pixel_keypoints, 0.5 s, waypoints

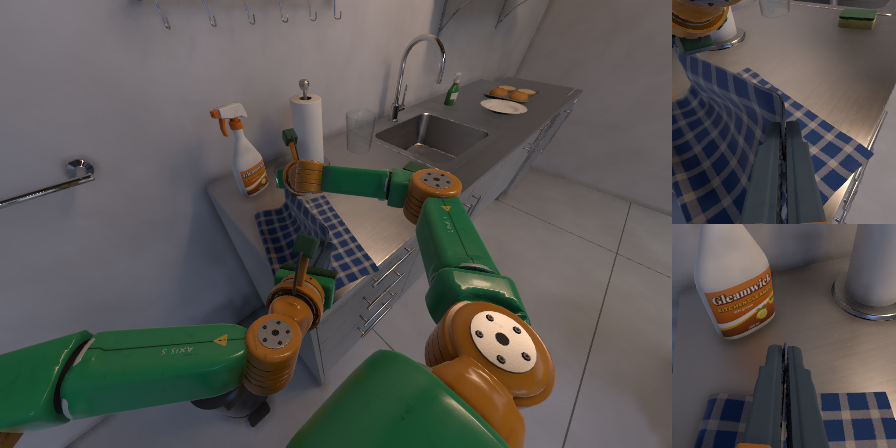R -139 -125 602, -41 -19 89, 91 -19 38, 3. L -20 46 427, 18 -34 92, 98 15 -14, 3. Head -42 45. Camera 1370, 0 -70 -71

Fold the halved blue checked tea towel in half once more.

R458426492441427491453425496 L470584486496532489482528491 E501500
